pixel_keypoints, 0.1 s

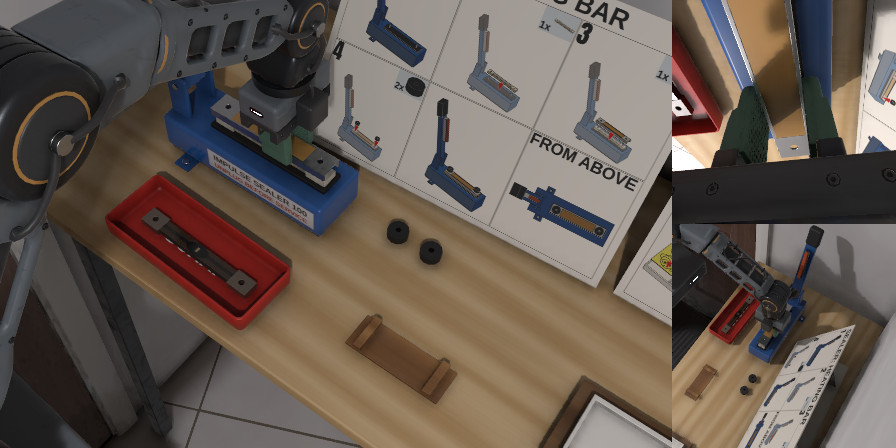R -57 -99 953, -2 58 82, 60 -65 47, 29. Camera 815, 2 -58 -81

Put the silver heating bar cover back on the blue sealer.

R447262502441390504462359500
